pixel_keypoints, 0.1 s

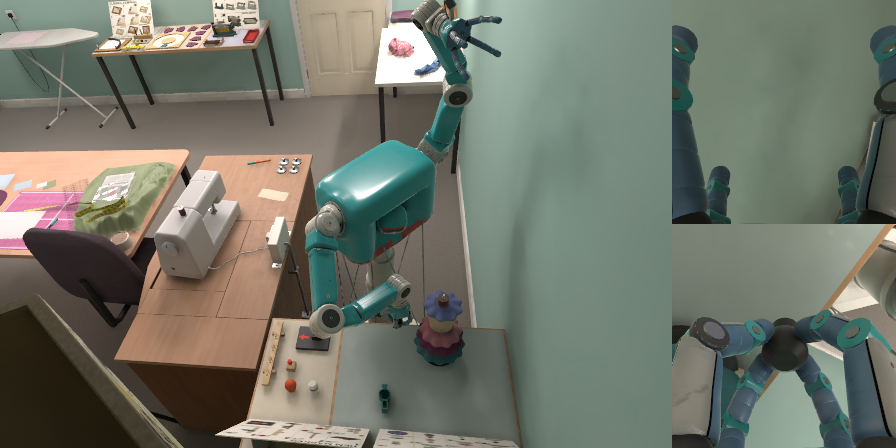R 236 365 1696, 11 71 70, 37 -68 63, 23, tips 0 -18 122, 19 0 122, 0 18 123, -17 0 122. L 364 -438 1138, 52 65 -55, -77 9 -63, 126, tips 0 73 123, 73 0 123, 0 -73 123, -73 0 123. Base. Camera 2326, -11 -71 -70

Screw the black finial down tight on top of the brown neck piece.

R561615497561647500562638495t500523486i469500479m500467477r532500477 L612209500 B500500500
